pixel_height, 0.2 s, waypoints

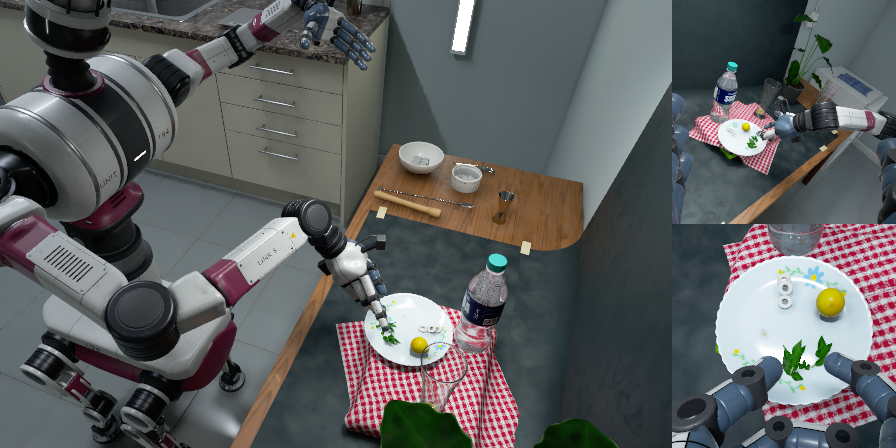R 98 757 640, 63 77 -9, -10 -4 -99, 28, tips 0 -10 145, 23 104 128, 0 36 147, -23 -22 97. L 6 416 1034, 29 19 -94, -89 -31 -34, 126, tips 0 76 145, 23 -74 147, 0 -74 147, -23 -74 147. Camera 900, 1 67 75, 100 -1 0

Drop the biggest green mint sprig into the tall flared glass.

R377296119500502502499t500500500i500502498m500501500r500500500 L336049484
